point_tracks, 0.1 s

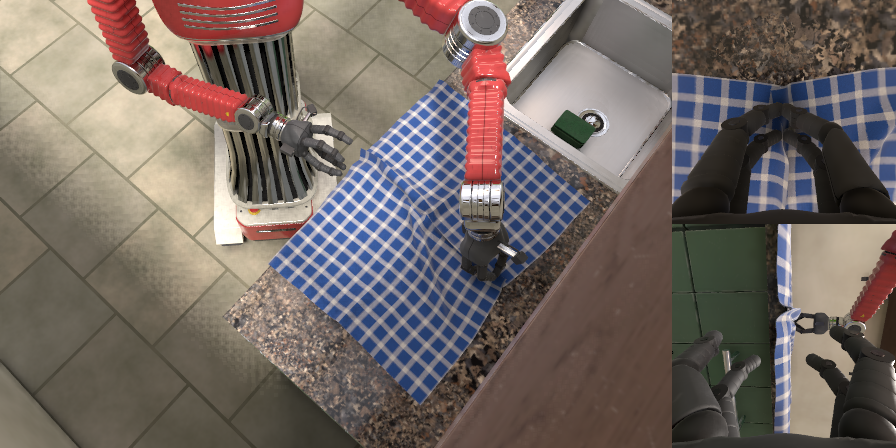R 12 -152 1216, 88 46 -12, 5 -34 -94, 119, tips 18 -75 142, 18 59 147, -18 35 147, -18 -38 147. L 314 96 1091, 25 58 78, -72 65 -25, 0, tips 18 2 147, 18 -7 148, -18 -9 148, -18 6 147. Camera 1990, 0 -36 -93
0: (295.5, 134.7, 1.231)
1: (338.5, 170.5, 1.282)
2: (342.1, 143.3, 1.151)
3: (0.018, -0.075, 0.142)
4: (0.018, 0.059, 0.147)
5: (-0.018, 0.035, 0.147)
6: (-0.018, -0.038, 0.147)
10: (483.2, 236.8, 0.998)
11: (482.0, 272.0, 1.089)
12: (488.2, 265.6, 1.094)
13: (0.018, 0.002, 0.147)
14: (0.018, -0.007, 0.148)
15: (-0.018, -0.009, 0.148)
16: (-0.018, 0.006, 0.147)

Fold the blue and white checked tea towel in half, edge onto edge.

0: (295.4, 134.8, 1.231)
1: (338.4, 171.2, 1.285)
2: (342.2, 142.6, 1.148)
3: (0.018, -0.082, 0.140)
4: (0.018, 0.064, 0.147)
5: (-0.018, 0.034, 0.147)
10: (483.2, 236.9, 0.998)
11: (482.1, 272.1, 1.089)
12: (488.2, 265.7, 1.094)
13: (0.018, -0.024, 0.130)
14: (0.018, 0.031, 0.122)
15: (-0.018, 0.029, 0.123)
16: (-0.018, -0.030, 0.122)
